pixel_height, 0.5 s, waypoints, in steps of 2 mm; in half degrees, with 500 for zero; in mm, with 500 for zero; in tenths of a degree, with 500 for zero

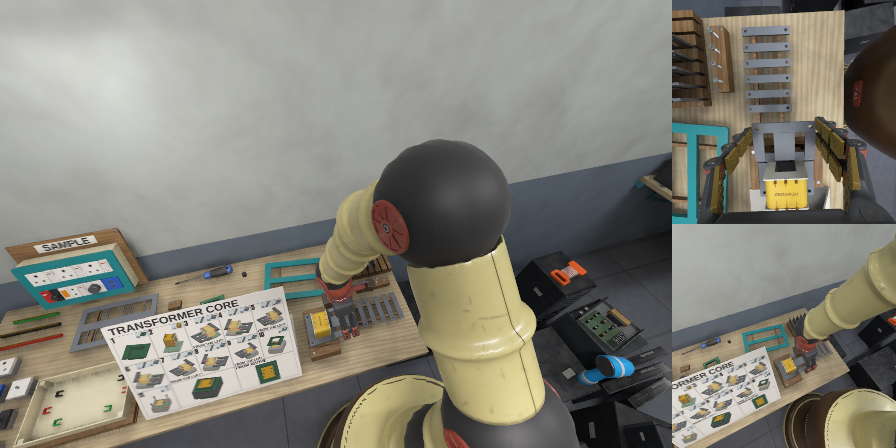R 32 817 344, 13 99 4, 26 0 -97, 95. Base. Camera 1668, 0 75 66, 100 0 0

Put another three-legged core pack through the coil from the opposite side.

R343316425500500500495 B500500500
